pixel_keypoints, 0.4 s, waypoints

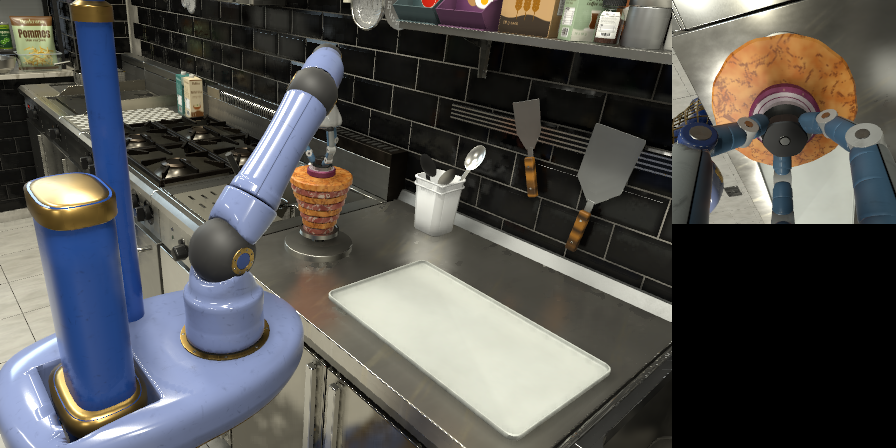R -37 -170 1385, -6 91 42, 100 8 -3, 31, tips 0 -23 145, 21 11 146, -21 10 146. Base. Camera 673, 6 -91 -41

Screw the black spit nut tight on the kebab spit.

R487334499478401500494403499t500499500i501499501m500501500 B500500500
